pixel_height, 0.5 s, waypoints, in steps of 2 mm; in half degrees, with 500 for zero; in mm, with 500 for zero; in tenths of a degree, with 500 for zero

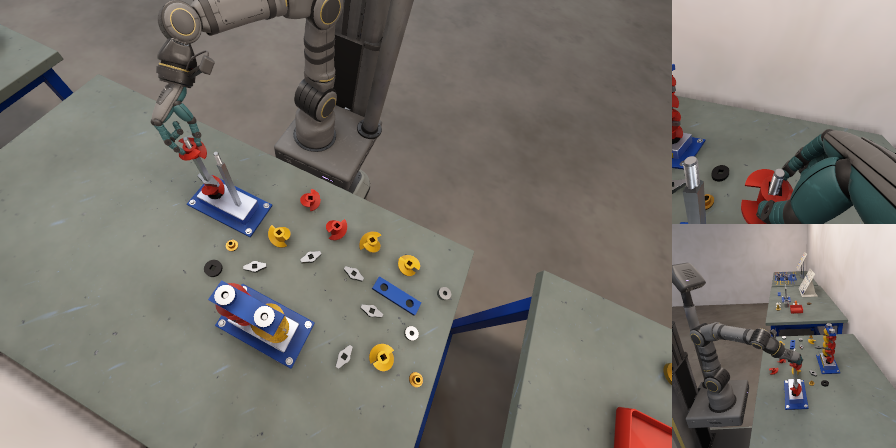R -265 517 407, 33 86 -38, -75 0 -66, 13, tips 13 21 104, 13 56 105, 6 37 55. Base. Camera 1502, 7 90 42, 100 -8 0

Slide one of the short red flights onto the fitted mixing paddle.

R202171446500500500487t501508498i501492498m500501500 B500500500
